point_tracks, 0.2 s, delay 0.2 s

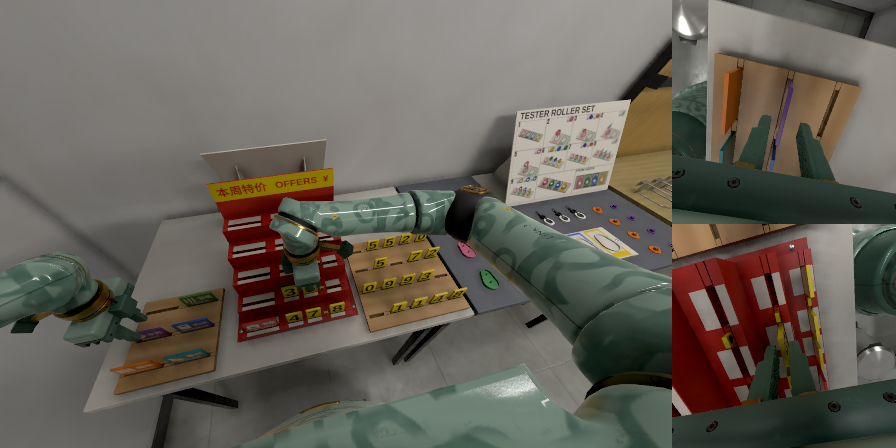R -65 138 532, 0 68 74, 22 72 -66, 13. L -441 228 494, -1 68 74, -22 -72 66, 30. Base. Camera 591, 0 -68 -74
0: (302.3, 251.9, 0.443)
1: (306.7, 275.2, 0.542)
2: (308.7, 287.5, 0.521)
10: (92.0, 303.8, 0.406)
11: (139.1, 315.1, 0.511)
12: (130.7, 338.2, 0.478)
base: (0.000, 0.000, 0.000)

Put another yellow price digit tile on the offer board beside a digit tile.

0: (317.4, 230.2, 0.421)
1: (319.2, 258.7, 0.520)
2: (321.8, 270.9, 0.499)
10: (92.2, 303.8, 0.406)
11: (139.2, 315.1, 0.510)
12: (130.7, 338.2, 0.478)
